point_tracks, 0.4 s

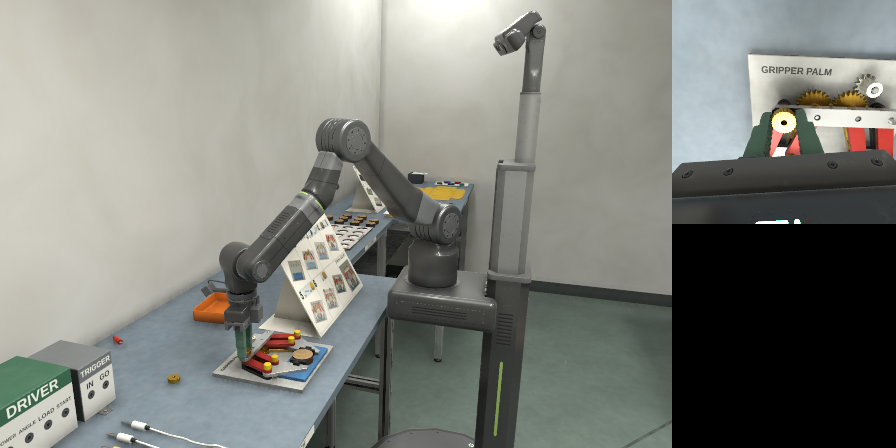R -217 299 1214, 1 97 24, 19 -24 95, 26. Base. Camera 644, 0 -97 -24
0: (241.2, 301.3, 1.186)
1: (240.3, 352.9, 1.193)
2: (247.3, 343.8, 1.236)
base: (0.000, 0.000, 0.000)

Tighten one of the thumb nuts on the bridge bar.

0: (241.4, 301.6, 1.184)
1: (239.9, 349.6, 1.208)
2: (247.7, 347.3, 1.219)
